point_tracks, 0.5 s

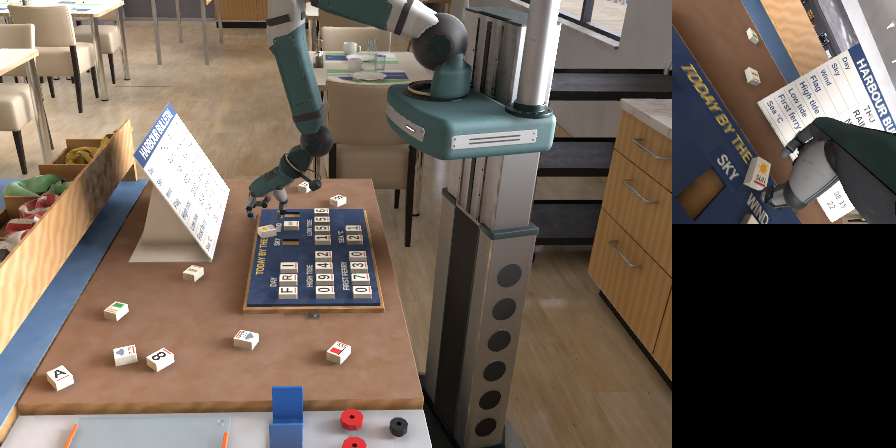R -171 -21 1564, -8 75 65, -99 3 -15, 31, tips 15 15 125, 15 79 126, 6 44 74. Base. Camera 1540, 2 -90 -44
0: (265.5, 175.0, 1.486)
1: (275.6, 214.2, 1.568)
2: (254.4, 214.7, 1.560)
3: (0.015, 0.015, 0.125)
4: (0.015, 0.079, 0.126)
5: (0.006, 0.044, 0.074)
base: (0.000, 0.000, 0.000)

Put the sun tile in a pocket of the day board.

0: (265.3, 177.6, 1.482)
1: (275.6, 214.7, 1.570)
2: (254.3, 216.4, 1.559)
